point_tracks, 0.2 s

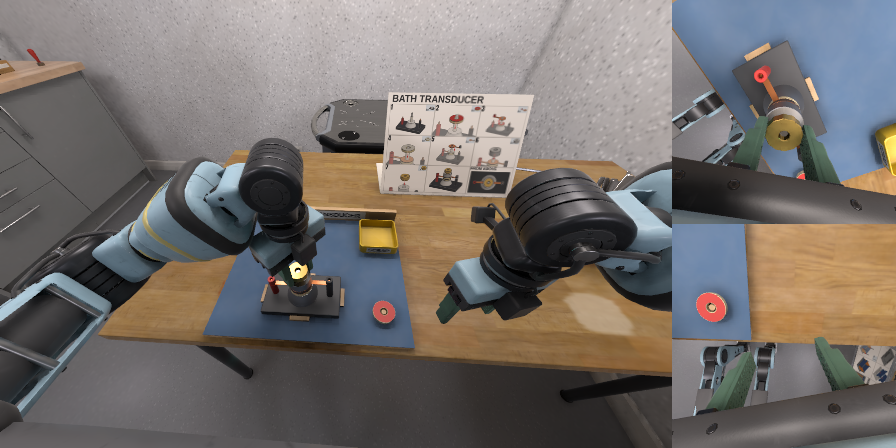R 209 138 360, 0 69 72, 98 -14 14, 67. L -71 88 417, 1 69 72, 68 -54 50, 37. Base. Camera 477, 0 -69 -72
0: (506.1, 267.9, 0.273)
1: (439.9, 314.3, 0.354)
2: (488.8, 303.4, 0.366)
10: (286.0, 226.3, 0.331)
11: (308.3, 260.8, 0.431)
12: (285.1, 280.4, 0.403)
base: (0.000, 0.000, 0.000)

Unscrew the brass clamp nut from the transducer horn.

10: (285.9, 226.7, 0.330)
11: (303.9, 259.9, 0.433)
12: (289.7, 281.5, 0.401)
